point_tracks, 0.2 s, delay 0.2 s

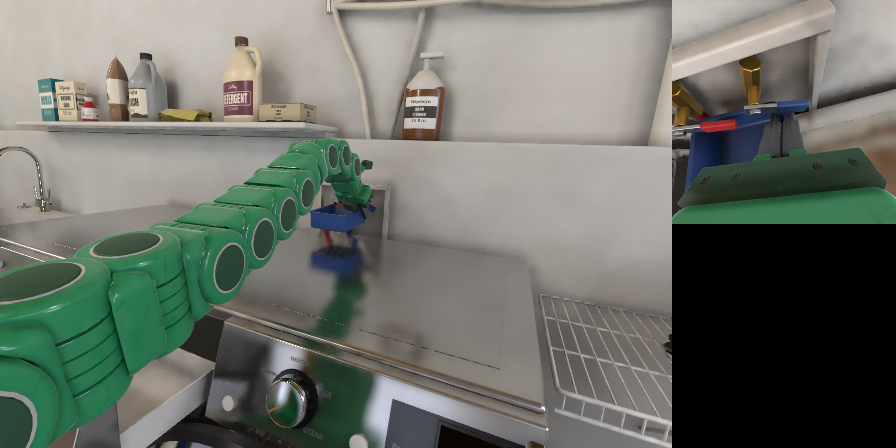R 85 -34 1074, 33 52 78, 85 19 -49, 6. Camera 1263, 4 -98 -20
0: (350.9, 188.8, 0.980)
1: (358.7, 211.4, 1.080)
2: (366.2, 212.9, 1.067)

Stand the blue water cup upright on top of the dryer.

0: (348.4, 197.4, 0.985)
1: (357.2, 219.1, 1.084)
2: (362.8, 220.5, 1.074)
